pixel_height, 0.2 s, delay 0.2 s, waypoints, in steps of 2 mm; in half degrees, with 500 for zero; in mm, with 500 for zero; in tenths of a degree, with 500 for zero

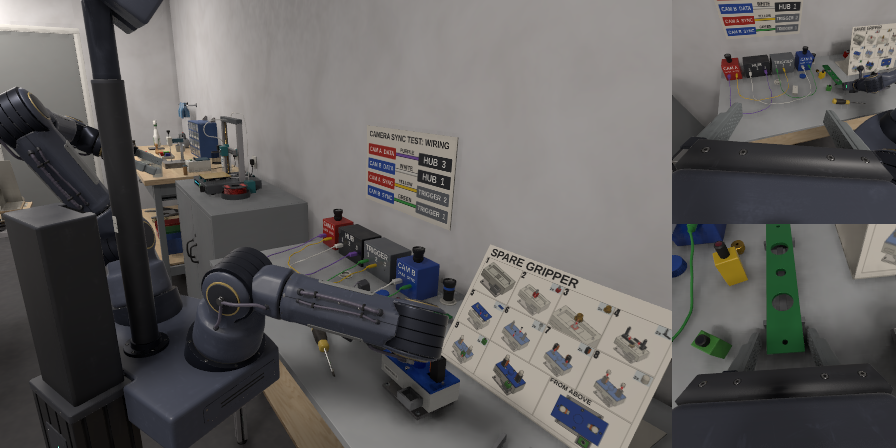R 105 616 982, 63 67 39, 52 1 -85, 62. L -513 213 1222, 87 43 23, 23 5 -97, 110. Base. Camera 1497, 0 30 95, 100 0 0

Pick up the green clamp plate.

R375335441500500500460 L154164642 B500500500
